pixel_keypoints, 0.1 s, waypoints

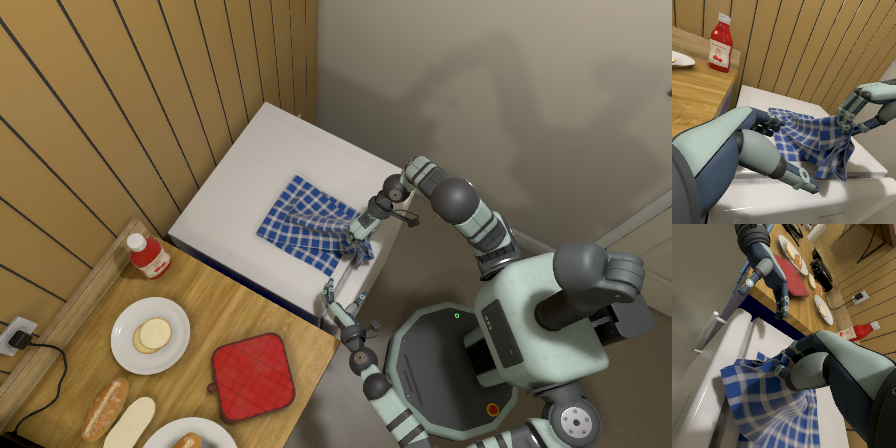R 69 43 1366, -5 39 92, -80 53 -27, 0, tips 15 41 101, 17 53 106, 3 50 105, -11 46 102. L 29 170 1336, 30 -69 66, 94 33 -8, 81, tips 12 9 104, 18 -86 105, 3 -87 106, -10 -88 102. Camera 1417, 5 -39 -92

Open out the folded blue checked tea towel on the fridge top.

R529496500527519500522525500t501514492i499482493m501493497r500500499 L497647507527601507494583506t500495502i500504500m500502499r500504500
